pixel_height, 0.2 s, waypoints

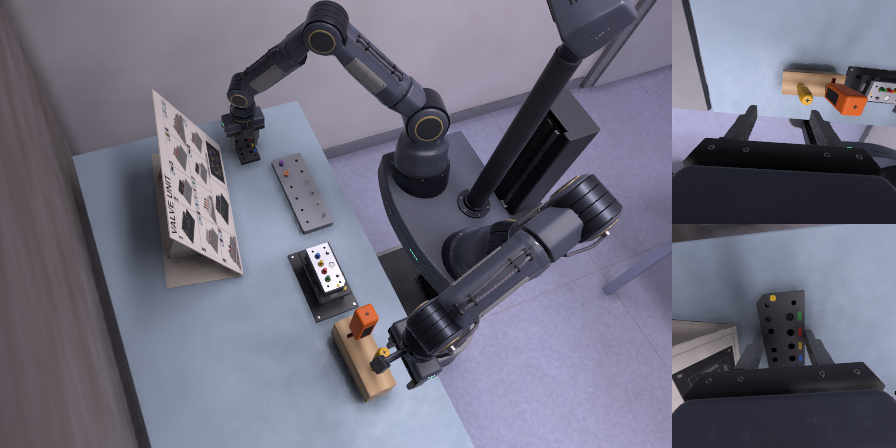R -106 1329 1010, 0 100 0, 91 0 41, 58. L 264 1065 301, 0 100 0, -42 0 91, 76. Base. Camera 1349, 11 86 49, 99 -12 0

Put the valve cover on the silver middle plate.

R243137045500497500486 L402363284 B500500500
